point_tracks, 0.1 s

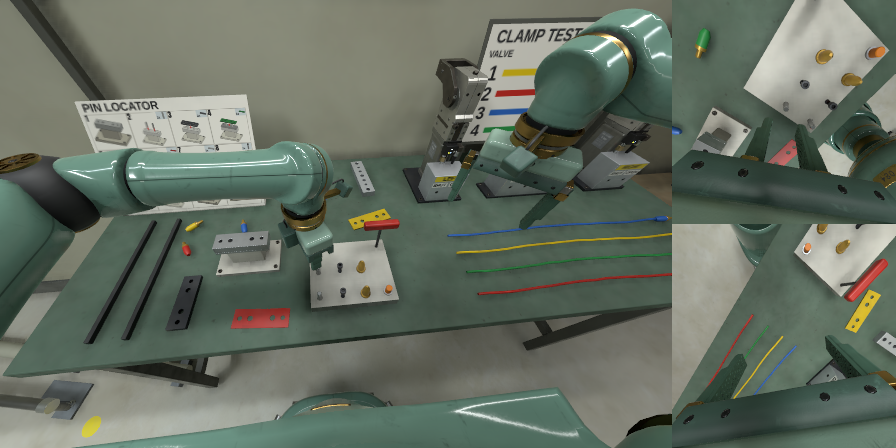R 270 -31 397, 0 64 77, -83 -43 35, 110. L -50 66 458, 0 64 77, 47 68 -56, 33. Base. Camera 501, 0 -64 -77
0: (533.6, 144.1, 0.305)
1: (529.0, 221.2, 0.374)
2: (450.1, 191.8, 0.420)
10: (304.1, 216.3, 0.366)
11: (315.9, 265.3, 0.443)
12: (305.2, 245.6, 0.473)
base: (0.000, 0.000, 0.000)

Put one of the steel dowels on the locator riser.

0: (533.2, 144.2, 0.306)
1: (528.7, 221.1, 0.375)
2: (450.0, 191.8, 0.421)
10: (306.0, 219.0, 0.374)
11: (317.3, 266.7, 0.451)
12: (306.6, 247.2, 0.481)
